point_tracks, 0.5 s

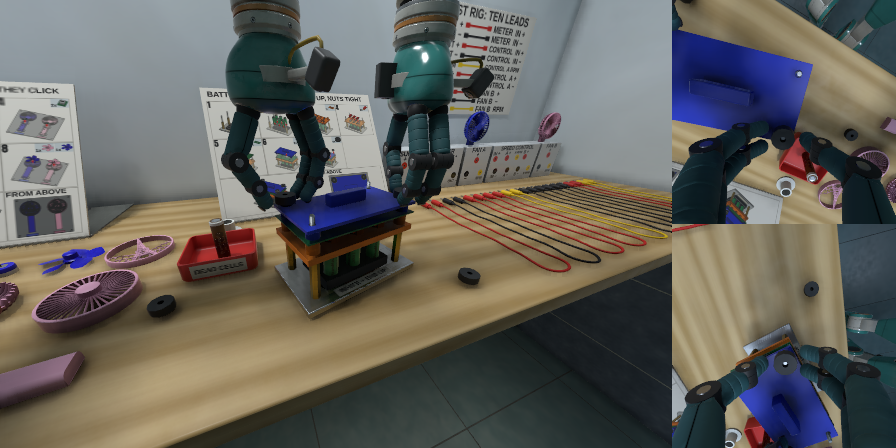R 89 -48 292, 1 91 42, 17 42 -89, 34, tips 0 -26 145, 12 25 146, -12 25 147. L -63 -39 272, -1 91 42, -72 29 -63, 33, tips 0 26 146, 12 -25 146, -12 -25 146. Head -6 25. Camera 202, 0 -91 -42
0: (416.9, 77.5, 0.241)
1: (394.8, 181.1, 0.316)
2: (413.0, 192.3, 0.268)
3: (0.000, -0.026, 0.145)
4: (0.012, 0.025, 0.146)
5: (-0.012, 0.025, 0.147)
10: (271.6, 73.8, 0.222)
11: (262.7, 195.8, 0.255)
12: (300.6, 187.0, 0.289)
13: (0.000, 0.026, 0.146)
14: (0.012, -0.025, 0.146)
15: (-0.012, -0.025, 0.146)
head: (-0.104, 0.436)

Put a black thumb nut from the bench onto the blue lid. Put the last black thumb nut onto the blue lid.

0: (427.6, 51.1, 0.229)
1: (399.9, 165.2, 0.304)
2: (423.2, 174.0, 0.256)
4: (0.012, 0.025, 0.147)
5: (-0.012, 0.025, 0.146)
10: (263.0, 44.3, 0.210)
11: (256.9, 176.7, 0.242)
12: (294.8, 168.9, 0.279)
13: (0.000, 0.026, 0.145)
